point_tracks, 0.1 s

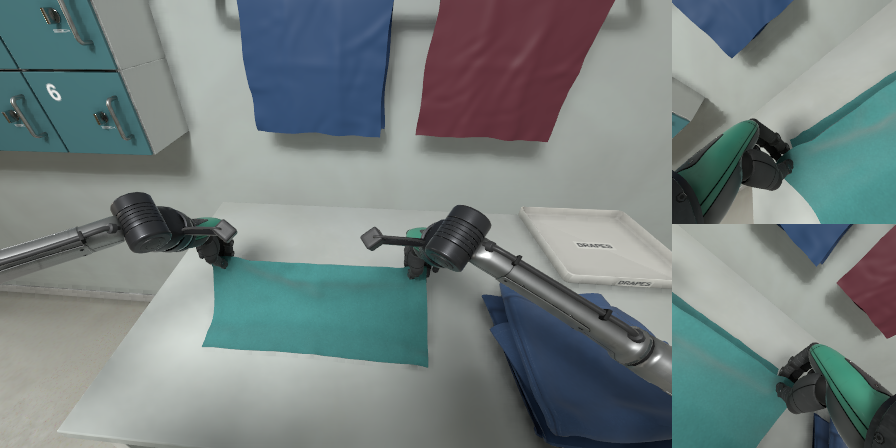R 146 95 562, 2 75 66, 9 -65 75, 0, tips 16 46 121, 21 58 126, 4 54 124, -13 50 122, -28 52 109. L -228 77 591, 2 75 66, -9 66 -75, 0, tips 17 -44 122, 22 -58 126, 4 -56 125, -13 -51 122, -28 -53 109. Base. Head 6 31. Camera 531, -1 -79 -61
0: (421.9, 225.8, 0.483)
1: (411.6, 276.7, 0.555)
2: (410.6, 268.5, 0.570)
3: (0.016, 0.046, 0.121)
4: (0.021, 0.058, 0.126)
5: (0.004, 0.054, 0.124)
6: (-0.013, 0.050, 0.122)
7: (-0.028, 0.052, 0.109)
10: (203.4, 215.4, 0.513)
11: (220.2, 265.0, 0.584)
12: (224.0, 257.6, 0.599)
13: (0.017, -0.044, 0.122)
14: (0.022, -0.058, 0.126)
15: (0.004, -0.056, 0.125)
16: (-0.013, -0.051, 0.122)
17: (-0.028, -0.053, 0.109)
base: (0.000, 0.000, 0.000)
head: (0.100, 0.550)

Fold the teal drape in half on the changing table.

0: (421.6, 208.6, 0.468)
1: (410.5, 261.2, 0.544)
2: (409.1, 253.0, 0.558)
3: (0.018, 0.065, 0.111)
4: (0.020, 0.040, 0.119)
5: (0.004, 0.047, 0.121)
10: (193.5, 202.3, 0.487)
11: (213.3, 254.0, 0.563)
12: (216.9, 246.2, 0.577)
13: (0.018, -0.065, 0.112)
14: (0.020, -0.039, 0.119)
15: (0.005, -0.049, 0.122)
16: (-0.013, -0.050, 0.122)
17: (-0.027, -0.052, 0.109)
